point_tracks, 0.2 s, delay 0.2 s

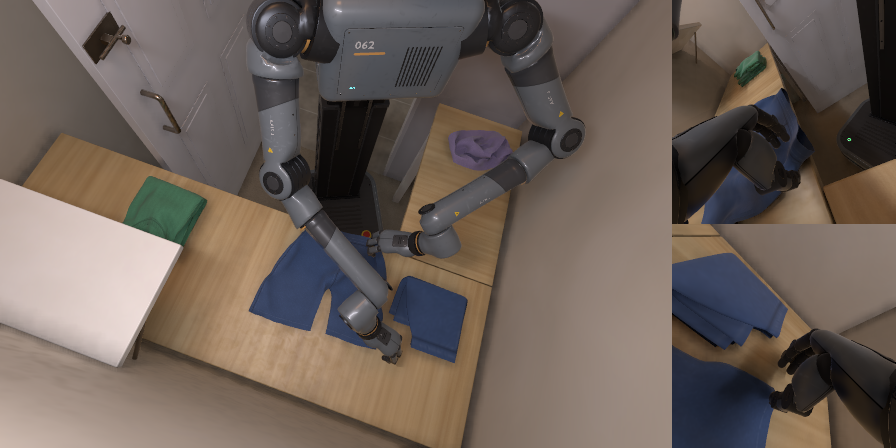R 122 328 998, -14 47 87, 89 44 -10, 37, tips 16 20 123, 26 74 124, 6 74 124, -15 74 121. L 148 67 1074, -9 33 94, 98 22 2, 47, tips 16 -15 123, 26 -78 125, 6 -79 125, -15 -79 121. Base. Camera 1887, 8 -33 -94
0: (390.7, 332.2, 0.894)
1: (369.7, 336.5, 1.001)
2: (388.5, 346.3, 0.995)
3: (0.016, 0.020, 0.123)
4: (0.026, 0.074, 0.124)
5: (0.006, 0.074, 0.124)
6: (-0.015, 0.074, 0.121)
10: (394.6, 233.2, 0.961)
11: (395.6, 247.7, 1.075)
12: (373.7, 242.9, 1.074)
13: (0.016, -0.015, 0.123)
14: (0.026, -0.078, 0.125)
15: (0.006, -0.079, 0.125)
16: (-0.015, -0.079, 0.121)
base: (0.000, 0.000, 0.000)

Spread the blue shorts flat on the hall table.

0: (391.1, 334.2, 0.910)
1: (369.5, 337.6, 1.017)
2: (387.9, 347.4, 1.012)
3: (0.016, 0.021, 0.123)
10: (393.4, 237.1, 0.988)
11: (393.7, 250.7, 1.102)
12: (372.4, 245.8, 1.099)
13: (0.017, -0.015, 0.123)
